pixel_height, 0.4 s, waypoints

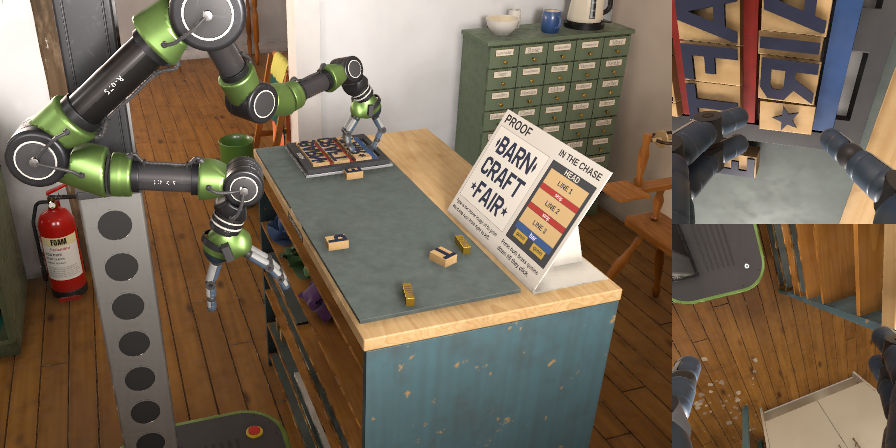R -177 780 1203, 27 96 5, 95 -27 17, 126, tips 0 -75 146, 12 74 147, -12 74 147. L 73 800 2020, -7 100 -2, 94 8 32, 55, tips 0 37 145, 12 -35 147, -12 -35 146. Base. Camera 876, 0 47 89, 100 1 0

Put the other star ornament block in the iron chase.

R246291096500500499500i500500500m500500500 L358140075497501508529t500517500i500483500m500483500 B500500500
